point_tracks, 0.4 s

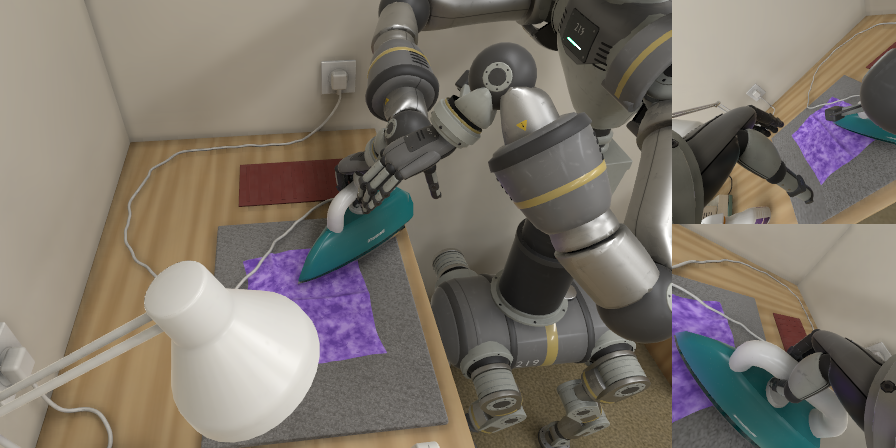R 28 -45 938, -1 73 69, -77 -44 46, 1, tips 14 27 103, 19 44 106, 4 38 101, -10 39 101, -23 47 92. L 88 -40 693, -1 73 69, 99 -7 9, 81, tips 13 10 103, 18 -89 104, 3 -89 105, -11 -90 102, -24 -88 86. Camera 1633, 1 -73 -69
0: (352.3, 144.3, 0.855)
1: (354.8, 200.9, 0.933)
2: (345.7, 196.1, 0.943)
3: (0.014, 0.027, 0.103)
4: (0.019, 0.044, 0.106)
5: (0.004, 0.038, 0.101)
6: (-0.010, 0.039, 0.101)
7: (-0.023, 0.047, 0.092)
10: (409.0, 117.5, 0.610)
11: (435.5, 191.4, 0.697)
12: (363.1, 196.5, 0.688)
13: (0.013, 0.010, 0.103)
14: (0.018, -0.089, 0.104)
15: (0.003, -0.089, 0.105)
16: (-0.011, -0.090, 0.102)
17: (-0.024, -0.088, 0.086)

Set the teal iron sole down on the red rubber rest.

0: (353.2, 129.0, 0.835)
1: (355.5, 188.0, 0.913)
2: (346.8, 183.4, 0.922)
3: (0.016, 0.056, 0.090)
4: (0.016, 0.025, 0.097)
6: (-0.011, 0.039, 0.101)
7: (-0.020, 0.043, 0.090)
10: (409.8, 117.2, 0.610)
11: (436.1, 191.2, 0.697)
12: (363.8, 196.2, 0.688)
